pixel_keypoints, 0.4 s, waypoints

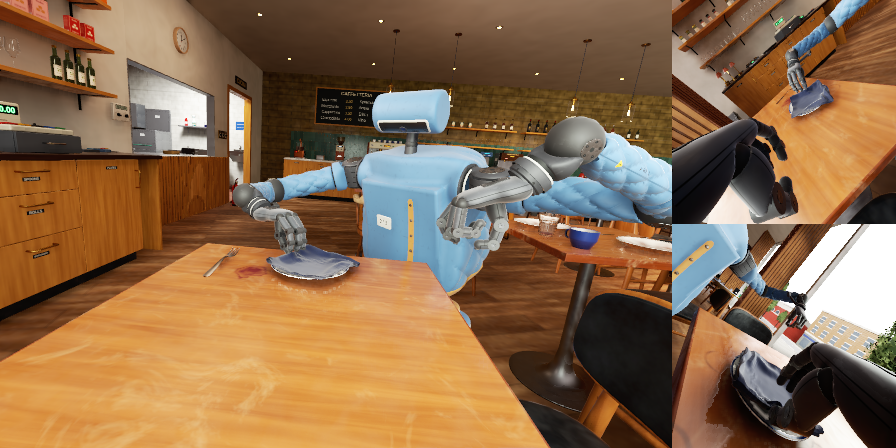R -109 61 803, 34 93 -15, 68 -35 -64, 29, tips 17 24 123, 26 70 125, 6 70 124, -15 70 121. L 224 41 542, -15 96 24, 96 20 -20, 11, tips 18 -26 107, 26 -64 108, 6 -44 75, -13 -41 67. Camera 279, 7 -97 -21

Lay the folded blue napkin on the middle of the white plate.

R443464498449533503463523497t499495501i500500500m500501500r500500500 L611430540606532536586526537t500500500i500498500m500500501r500500500
